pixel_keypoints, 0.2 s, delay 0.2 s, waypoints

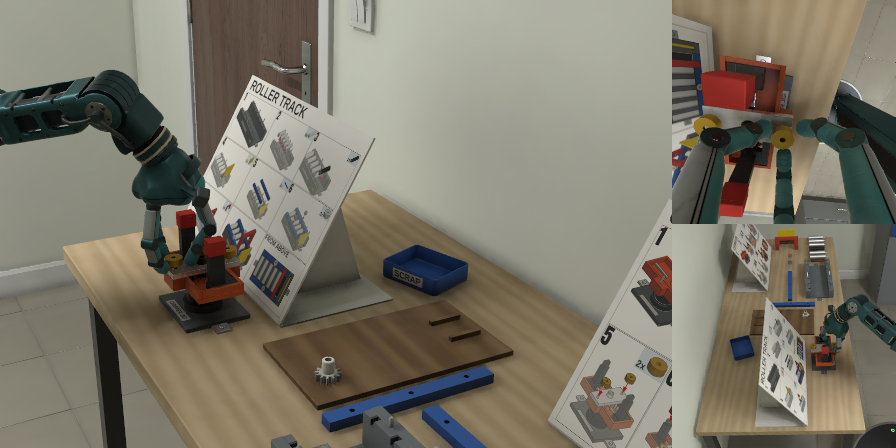R -235 47 1320, -2 92 39, -99 3 -14, 33, tips 0 -25 153, 21 12 153, -22 13 153. Base. Camera 646, 1 -92 -38

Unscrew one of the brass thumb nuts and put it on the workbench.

R332429501357548496318545504t500500500i500500500m500500500 B500500500
